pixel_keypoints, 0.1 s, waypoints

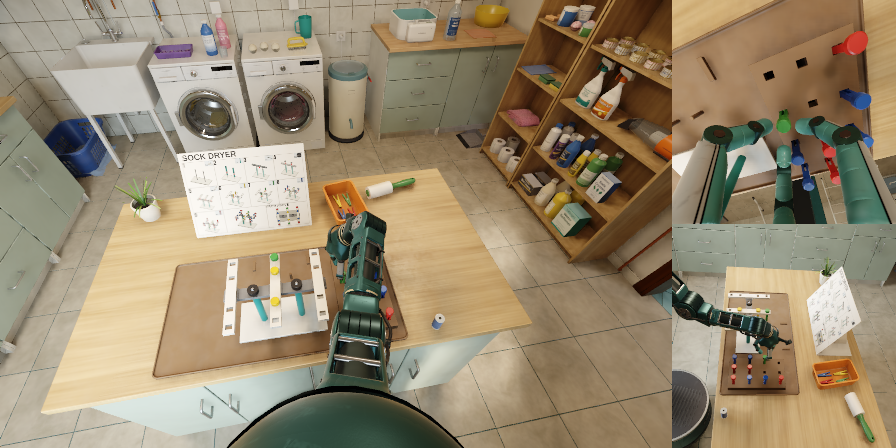R 21 127 905, -1 66 75, 75 50 -43, 33, tips 0 -24 152, 21 12 153, -21 12 153. Base. Head 5 49. Camera 1735, 0 -66 -75

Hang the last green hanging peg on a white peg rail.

R506530507500560505511572509t500500499i500500500m500500500 B500500500 E505501
